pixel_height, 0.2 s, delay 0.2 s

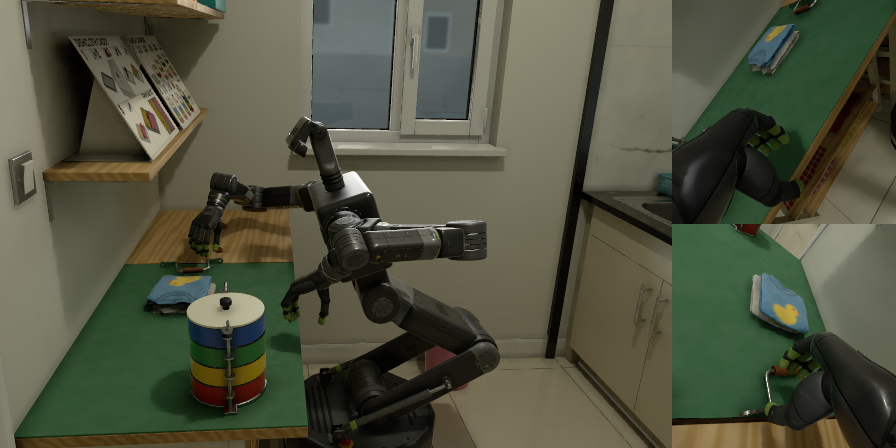R -373 643 1677, -4 99 -12, -29 -13 -95, 49, tips 15 15 124, 21 79 126, 4 79 125, -12 77 122, -27 79 109. L -47 635 1235, -1 100 1, 93 1 -37, 50, tips 15 -15 125, 21 -79 126, 4 -80 125, -13 -79 122, -27 -82 109. Base. Camera 700, 1 31 95, 100 -3 0

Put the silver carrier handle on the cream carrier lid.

R203251060511469499492t500504500i500496500m500495500r500498500l500498500 L307315065500500500501t500500500i500500500m500500500r500500500l500501500 B500500500
